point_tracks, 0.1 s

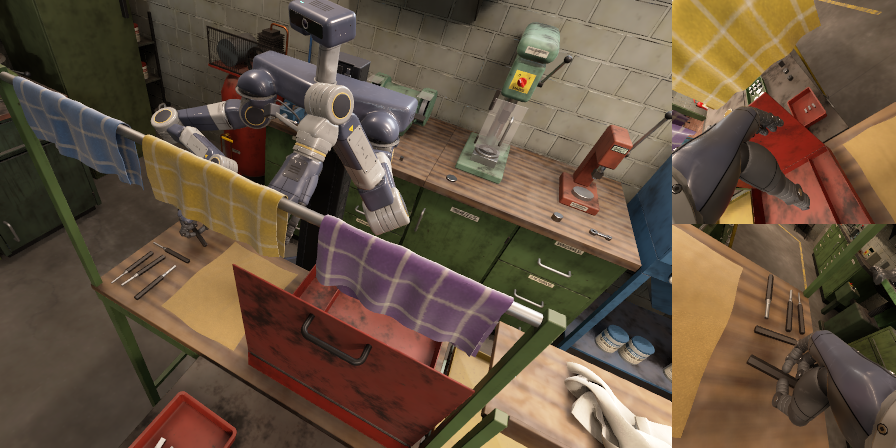R -441 34 1138, -15 74 66, -73 37 -58, 2, tips 18 34 106, 19 57 108, 6 45 64, -10 41 58, -22 41 52. L -106 -5 697, -15 73 66, 44 -55 71, 96, tips 15 12 123, 21 -106 124, 4 -106 125, -13 -107 122, -28 -104 102. Base. Camera 873, 15 -73 -66
0: (191.2, 204.7, 1.059)
1: (198.9, 232.5, 1.144)
2: (192.3, 235.2, 1.132)
3: (0.018, 0.034, 0.106)
4: (0.019, 0.057, 0.108)
5: (0.006, 0.045, 0.064)
6: (-0.010, 0.041, 0.058)
7: (-0.022, 0.041, 0.052)
10: (283.7, 168.9, 0.617)
11: (295.9, 205.0, 0.738)
12: (263.2, 238.0, 0.655)
13: (0.015, 0.012, 0.123)
14: (0.021, -0.106, 0.124)
15: (0.004, -0.106, 0.125)
16: (-0.013, -0.107, 0.122)
17: (-0.028, -0.104, 0.102)
base: (0.000, 0.000, 0.000)

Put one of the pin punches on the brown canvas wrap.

0: (199.4, 210.7, 1.043)
1: (206.3, 238.4, 1.129)
2: (200.5, 241.2, 1.116)
3: (0.018, 0.038, 0.104)
4: (0.019, 0.053, 0.106)
6: (-0.011, 0.042, 0.057)
7: (-0.021, 0.041, 0.052)
10: (284.0, 169.3, 0.617)
11: (296.1, 205.4, 0.738)
12: (263.5, 238.3, 0.655)
